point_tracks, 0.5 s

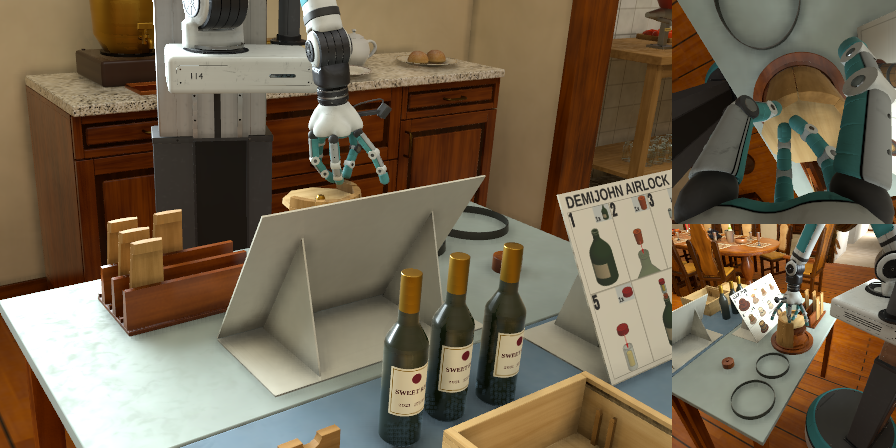R 8 -98 1514, 8 90 42, -67 36 -65, 15, tips 0 -18 147, 89 -29 145, 9 12 146, -8 12 146, -90 -29 145. Base. Camera 624, 4 -94 -35
0: (333.9, 115.4, 1.463)
1: (344.9, 170.8, 1.525)
2: (333.0, 176.5, 1.502)
3: (0.000, -0.018, 0.147)
4: (0.089, -0.029, 0.145)
5: (0.009, 0.012, 0.146)
6: (-0.008, 0.012, 0.146)
7: (-0.090, -0.029, 0.145)
base: (0.000, 0.000, 0.000)

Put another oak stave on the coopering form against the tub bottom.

0: (277.3, 106.1, 1.385)
1: (285.6, 161.1, 1.465)
2: (276.1, 172.9, 1.415)
3: (0.000, -0.027, 0.146)
4: (0.109, -0.036, 0.132)
5: (0.016, 0.022, 0.146)
6: (-0.016, 0.021, 0.147)
7: (-0.111, -0.037, 0.130)
